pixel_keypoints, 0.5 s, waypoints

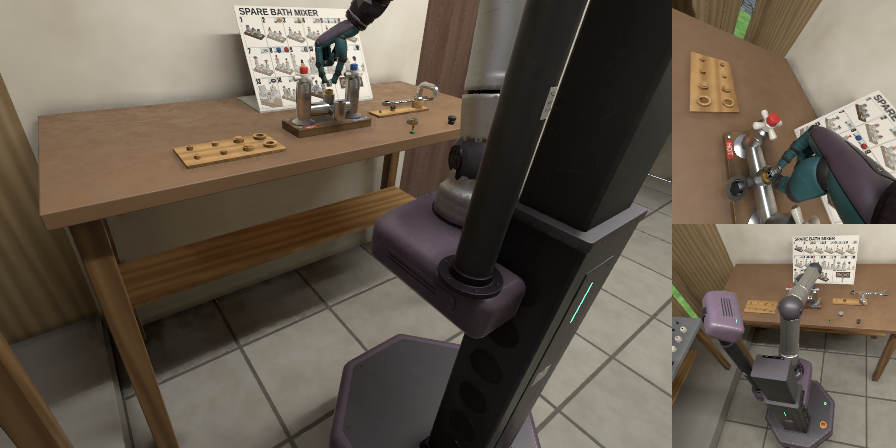R -17 -371 933, -5 84 53, -98 -14 13, 2, tips 15 34 125, 16 59 126, 6 44 67, -10 41 60, -21 40 55. Base. Camera 1151, 5 -84 -53

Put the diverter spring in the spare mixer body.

R495204504496285504490283503t501506499i501494498m500500500r500500500l500500500 B500500500
